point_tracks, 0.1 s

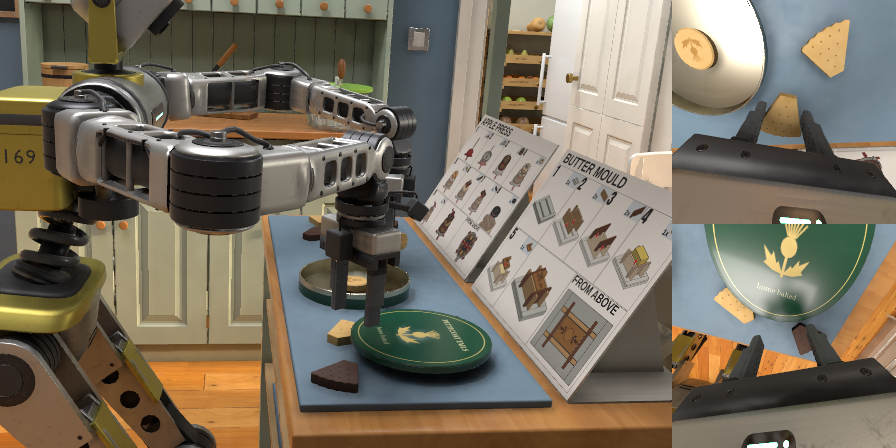R 26 114 1030, -5 96 27, 62 24 -75, 60. L 97 19 1434, -5 96 27, 14 -26 96, 49. Base. Camera 471, 5 -96 -26
0: (359.5, 221.6, 0.999)
1: (335.8, 298.0, 1.060)
2: (373.6, 317.3, 1.000)
10: (390.7, 170.5, 1.402)
11: (387.8, 228.4, 1.467)
12: (385.0, 238.4, 1.402)
base: (0.000, 0.000, 0.000)

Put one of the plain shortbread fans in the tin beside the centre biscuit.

0: (359.9, 221.9, 0.999)
1: (336.1, 298.3, 1.061)
2: (373.9, 317.6, 1.001)
10: (386.4, 174.4, 1.362)
11: (388.4, 235.0, 1.422)
12: (375.0, 243.2, 1.365)
